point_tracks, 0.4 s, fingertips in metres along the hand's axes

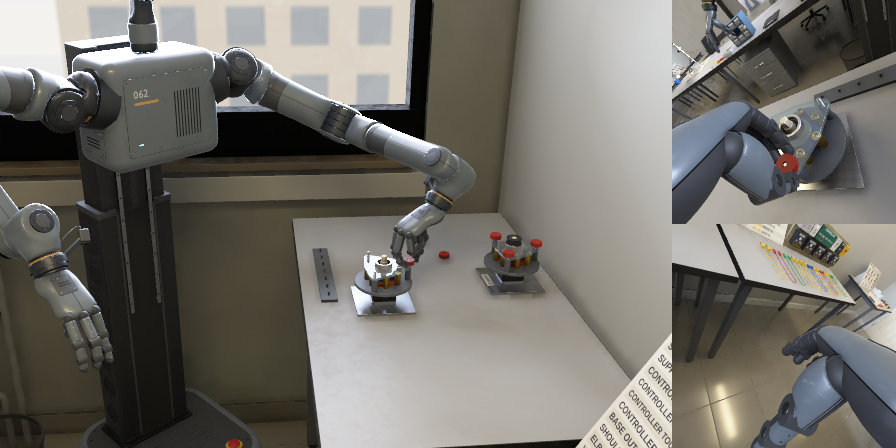R -440 211 1316, -1 92 40, 71 29 -64, 96, tips 17 -13 122, 29 106 123, 6 107 125, -18 107 121. L 169 79 1748, -2 92 40, 86 -19 48, 19, tips 16 -28 123, 25 -64 125, 6 -64 124, -13 -42 57. Base. Camera 883, 1 -92 -40
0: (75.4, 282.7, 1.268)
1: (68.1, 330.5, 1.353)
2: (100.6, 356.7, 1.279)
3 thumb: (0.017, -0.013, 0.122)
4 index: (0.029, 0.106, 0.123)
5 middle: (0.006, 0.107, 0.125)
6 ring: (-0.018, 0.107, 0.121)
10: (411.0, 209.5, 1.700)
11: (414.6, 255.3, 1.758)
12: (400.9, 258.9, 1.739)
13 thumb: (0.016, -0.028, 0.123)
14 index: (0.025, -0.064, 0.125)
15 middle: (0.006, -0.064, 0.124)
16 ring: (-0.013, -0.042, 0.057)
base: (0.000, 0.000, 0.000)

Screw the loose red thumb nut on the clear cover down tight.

0: (75.2, 282.3, 1.268)
1: (67.9, 330.2, 1.354)
2: (100.5, 356.4, 1.279)
4 index: (0.029, 0.106, 0.124)
10: (411.1, 209.0, 1.700)
11: (413.2, 256.5, 1.749)
12: (402.6, 256.4, 1.749)
13 thumb: (0.016, -0.032, 0.122)
14 index: (0.025, -0.061, 0.124)
15 middle: (0.006, -0.062, 0.123)
16 ring: (-0.013, -0.043, 0.057)
